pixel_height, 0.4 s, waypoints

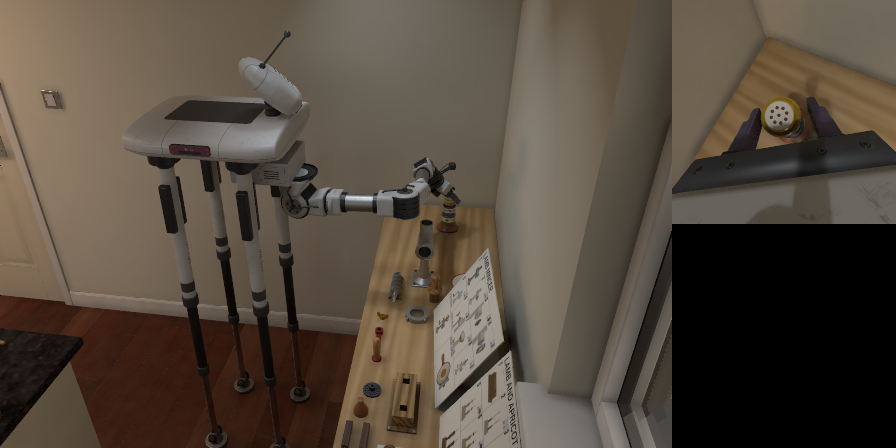R 436 1092 2028, 57 75 32, 49 0 -87, 62. Base. Camera 1235, -1 51 86, 100 3 0

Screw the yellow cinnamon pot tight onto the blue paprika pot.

R450197139470496551500 B500500500
